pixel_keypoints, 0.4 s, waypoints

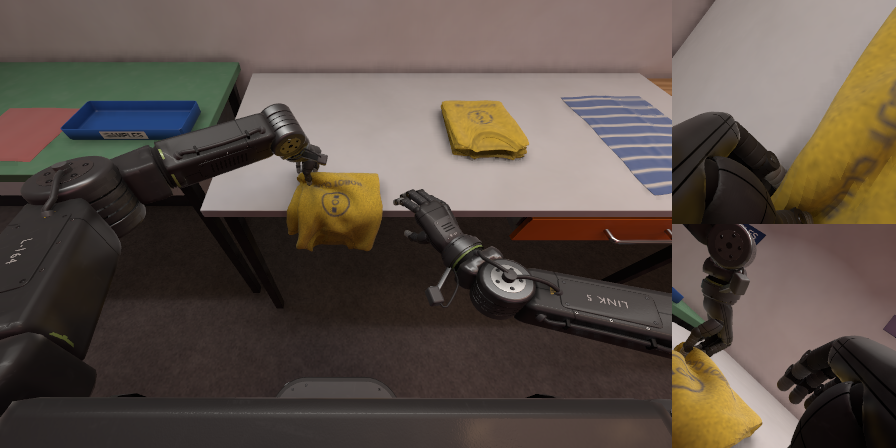R 135 -11 515, -32 -11 94, -31 -92 -22, 54, tips 13 7 105, 18 74 106, 3 72 105, -11 74 102, -24 75 91. L -61 -118 664, -4 65 75, -33 70 -63, 3, tips 13 -23 104, 18 -39 104, 2 -39 105, -11 -39 103, -24 -40 92. Base. Head 0 54. Camera 1308, 0 -58 -81

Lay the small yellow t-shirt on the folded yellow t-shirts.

R577372559560446522544395578t500499500i500499500m500502500r500500500l500500500 L474366503474434506477427499t502472489i497514493m502507495r500501500l500499500 B500500500
